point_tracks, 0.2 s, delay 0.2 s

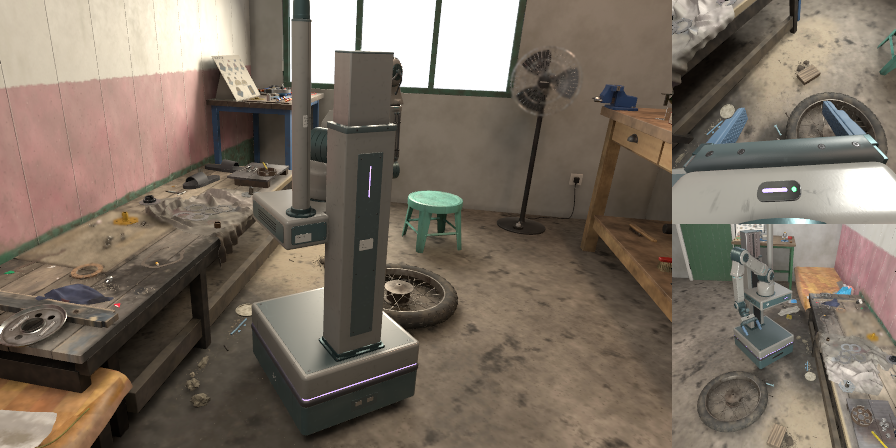R 114 -123 1982, -38 36 85, 88 -14 45, 110. Base. Camera 750, 3 -94 -35
0: (375.1, 180.8, 1.880)
1: (348.7, 195.2, 1.953)
2: (375.3, 191.8, 2.011)
base: (0.000, 0.000, 0.000)

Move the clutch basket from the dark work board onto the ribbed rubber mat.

0: (363.3, 172.0, 1.929)
1: (344.7, 184.8, 2.017)
2: (355.5, 183.3, 2.044)
base: (0.000, 0.000, -0.001)
